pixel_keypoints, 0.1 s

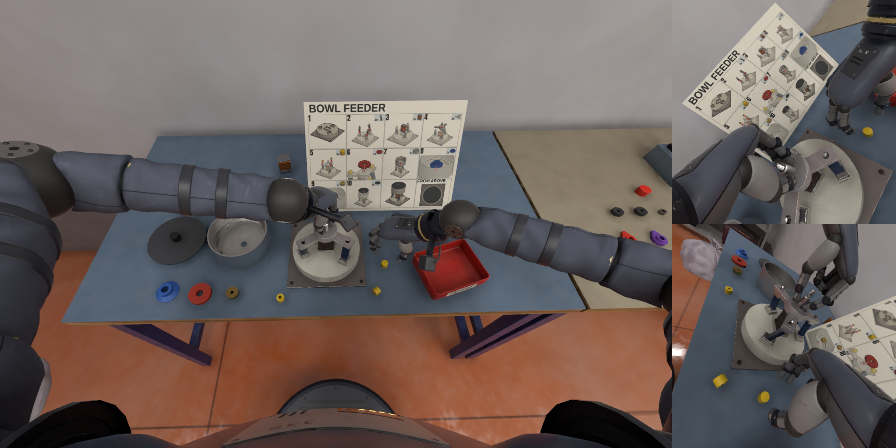R 130 70 707, 0 57 82, -86 -42 29, 43, tips 15 18 124, 24 77 125, 5 76 125, -10 41 60, -22 40 53. L -25 2 665, 0 58 82, -40 75 -53, 11, tips 15 -32 125, 24 -57 126, 6 -59 125, -10 -40 66, -21 -39 60. Base. Head 0 55. Camera 679, 0 -57 -82

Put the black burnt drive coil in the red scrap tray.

R564476457569530464540514462t500495500i500504500m500505500r500498504l501499505 L486448501486505504490494498t500501500i499499500m500504501r500500500l500500500 B500500500
